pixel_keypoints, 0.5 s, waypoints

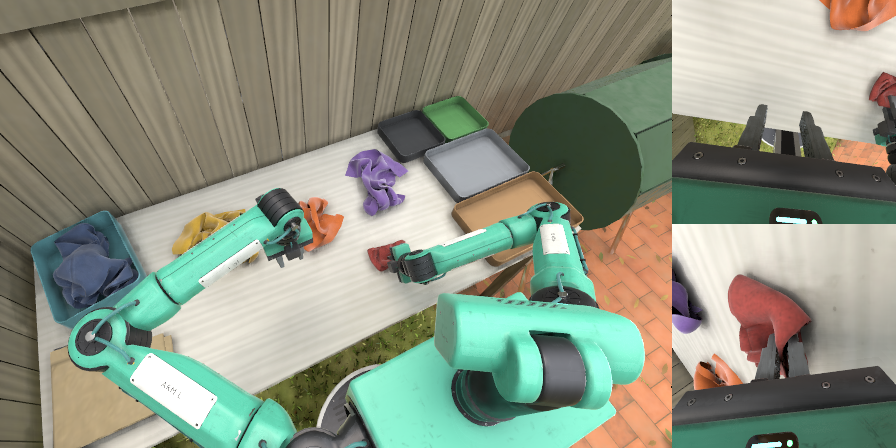R 182 119 1164, -21 2 98, 30 95 4, 10. L -113 85 891, -2 53 85, 90 -37 25, 40. Base. Camera 1067, 2 -53 -85

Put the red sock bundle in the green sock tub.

R572544476555536479557545479 L449512501465542501443556500 B500499500
